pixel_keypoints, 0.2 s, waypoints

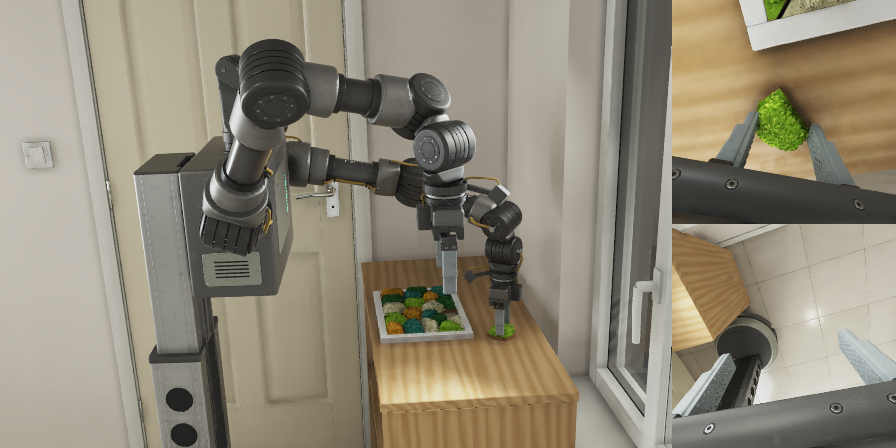R 179 78 1263, 5 95 30, -4 30 -95, 110. L 426 259 1992, 5 95 30, 41 -29 87, 53. Base. Camera 895, -5 -95 -30

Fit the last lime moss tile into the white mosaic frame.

R607464500 L665584500666642497662656503
